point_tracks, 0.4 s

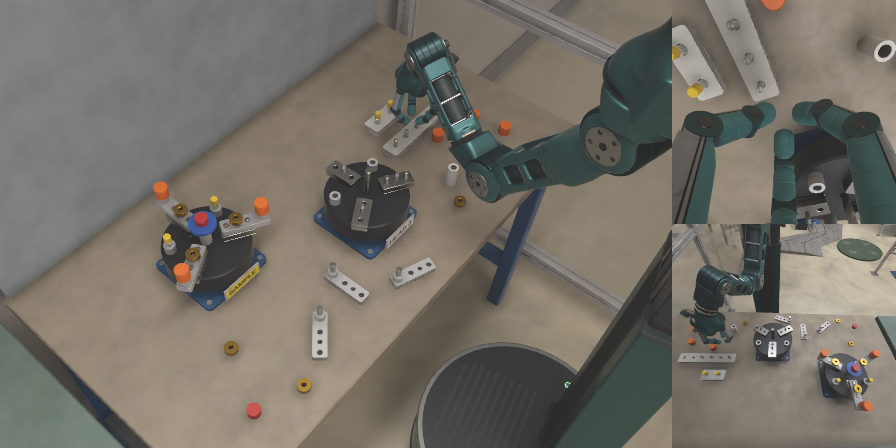R 170 -241 1544, -1 60 80, 2 80 -60, 17, tips 0 -17 152, 15 9 152, -15 8 152. Camera 1221, 1 -60 -80
0: (416.7, 73.1, 1.449)
1: (410.7, 109.1, 1.556)
2: (412.1, 120.8, 1.533)
3: (0.000, -0.017, 0.152)
4: (0.015, 0.009, 0.152)
5: (-0.015, 0.008, 0.152)

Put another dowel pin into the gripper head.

0: (425.4, 64.9, 1.503)
1: (419.2, 100.0, 1.610)
2: (419.7, 111.3, 1.588)
